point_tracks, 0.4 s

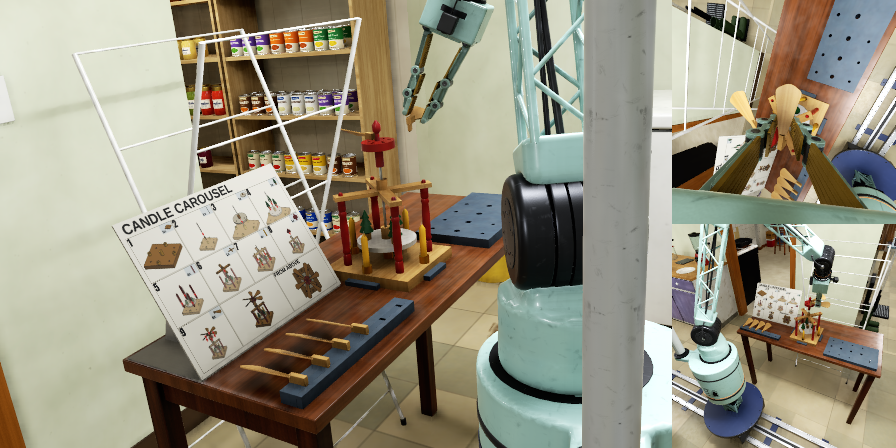R 177 -247 1434, -32 84 43, 87 44 -23, 29. Base. Camera 579, -11 -94 -31
0: (440.0, 53.1, 1.382)
1: (408.0, 102.2, 1.440)
2: (428.6, 111.5, 1.428)
base: (0.000, 0.000, 0.000)

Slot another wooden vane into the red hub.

0: (418.2, 50.2, 1.399)
1: (394.5, 100.0, 1.464)
2: (402.7, 104.4, 1.457)
